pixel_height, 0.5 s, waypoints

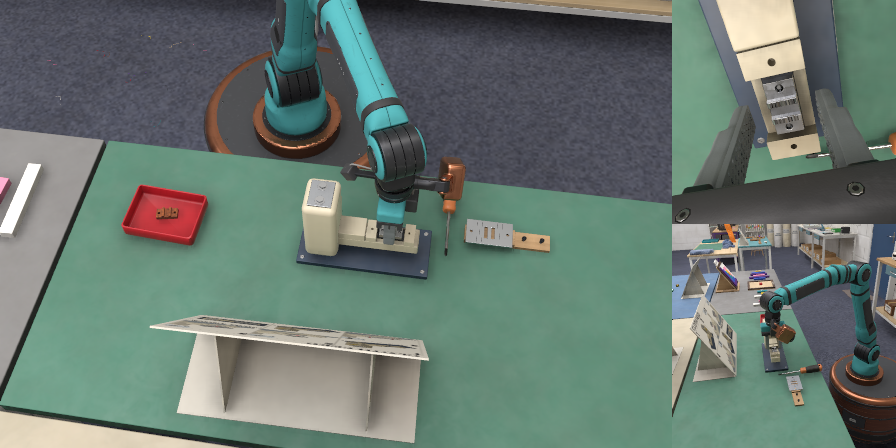R 82 1205 791, 0 100 0, 16 0 99, 47. Camera 1295, -2 83 55, 100 2 0

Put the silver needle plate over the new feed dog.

R395222101500500500504
